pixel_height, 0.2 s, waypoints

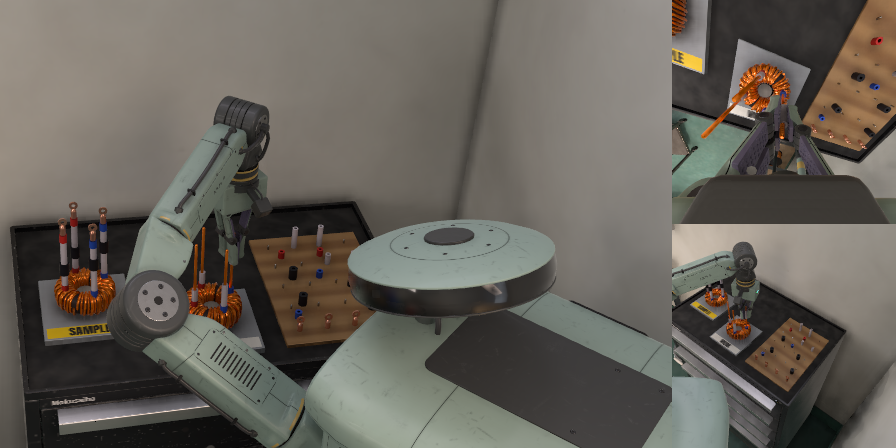R -60 1109 1531, 0 100 0, 80 0 60, 6. Base. Camera 1244, 6 56 83, 99 -10 0

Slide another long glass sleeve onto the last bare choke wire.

R231261107500500500494 B500500500
